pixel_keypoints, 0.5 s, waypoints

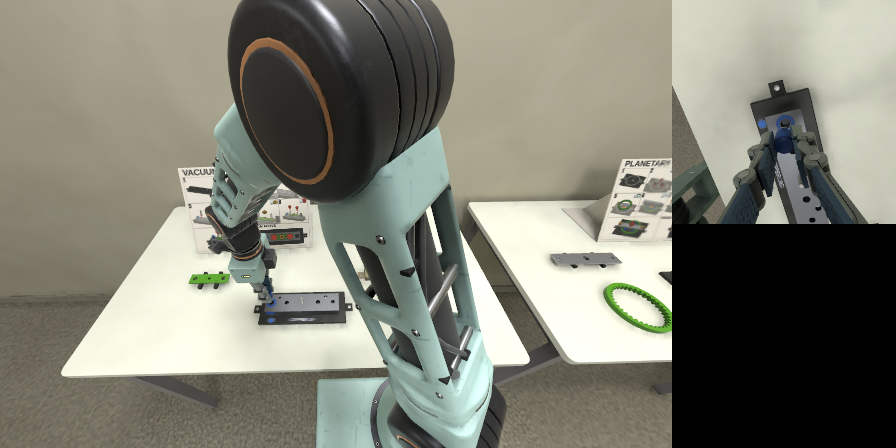R -185 181 617, 1 71 71, -2 -71 71, 19. Base. Camera 675, 0 -70 -71

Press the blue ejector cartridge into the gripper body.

R421566518431608527432598505
